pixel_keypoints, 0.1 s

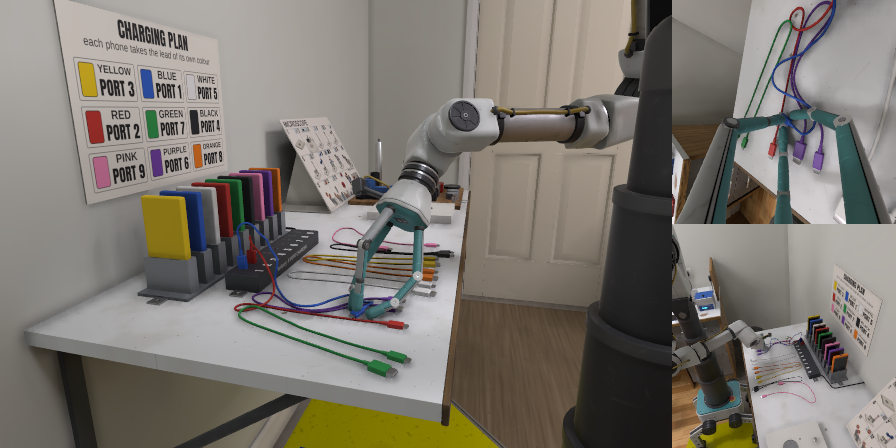R 35 117 628, -44 85 -29, 51 50 70, 13, tips 0 -4 198, 15 8 199, -15 7 200. Base. Camera 286, -2 -97 -25

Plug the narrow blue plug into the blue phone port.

R556514501516613498528628503t500500500i501503502m502506501 B500500500
